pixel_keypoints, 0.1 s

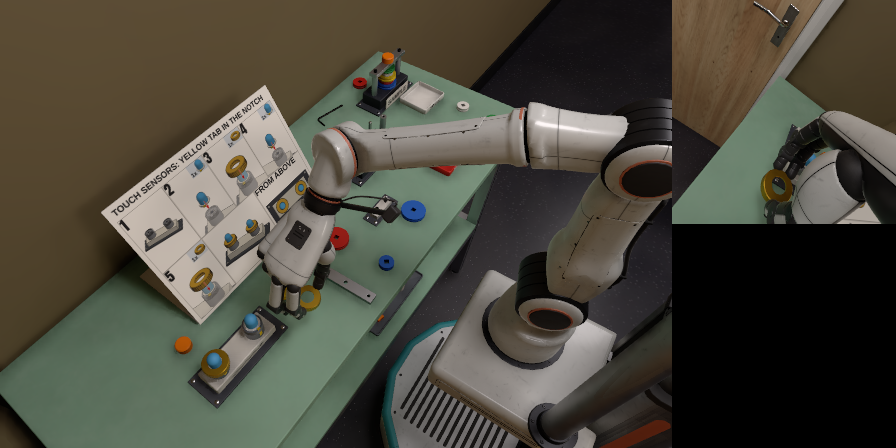R -54 132 896, 1 58 81, -63 64 -45, 41, tips 21 35 176, 34 98 178, 8 97 178, -15 60 80, -31 59 72. Camera 1749, -2 -59 -81

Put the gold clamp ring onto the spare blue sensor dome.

R453550477467587476452615481t501515496i499492499m500492497r500500500l501499500
